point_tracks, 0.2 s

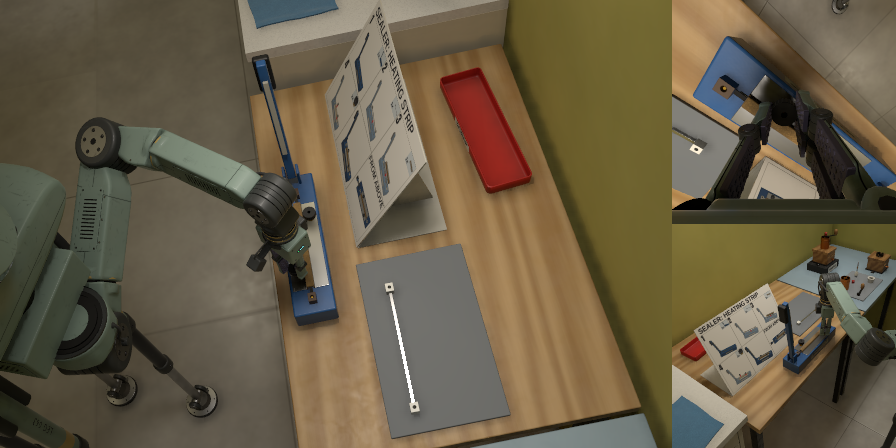R -81 82 1426, 12 50 86, -75 -52 40, 24. Base. Camera 1351, -12 -49 -86
0: (282.6, 235.5, 1.323)
1: (301.7, 271.3, 1.417)
2: (285.3, 259.1, 1.435)
base: (0.000, 0.000, 0.000)

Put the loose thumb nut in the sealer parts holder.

0: (282.0, 234.5, 1.319)
1: (298.0, 265.3, 1.420)
2: (288.2, 263.4, 1.425)
